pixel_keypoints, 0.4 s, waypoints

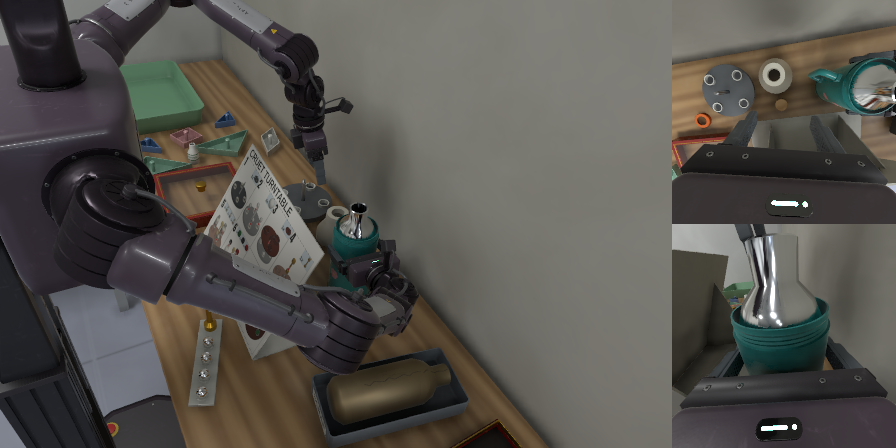R 41 49 1153, -40 -48 78, 92 -20 34, 103. L -45 -131 1178, 10 72 68, 24 65 -72, 76. Base. Camera 1697, 8 -76 -64

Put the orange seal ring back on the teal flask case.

R540573500494538502538522499 L452341604453418595450388592 B500500500
